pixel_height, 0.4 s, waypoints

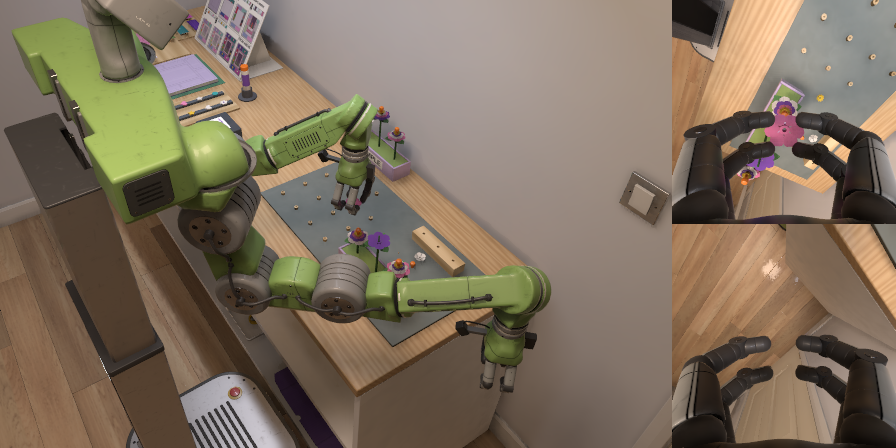R 312 1014 639, 0 100 0, 19 0 98, 24, tips 19 -20 130, 18 20 131, -18 20 130, -18 -20 130. L 44 961 1072, -1 100 0, 45 0 89, 20, tips 19 19 130, 18 -17 130, -18 -17 130, -18 17 130. Base. Camera 1180, 0 69 72, 100 0 0

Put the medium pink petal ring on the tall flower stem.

R492372165500500500501t500500500i500499500m500500500r500500500 L371219220500496499498t500500500i500502500m500502499r500498499 B500500500
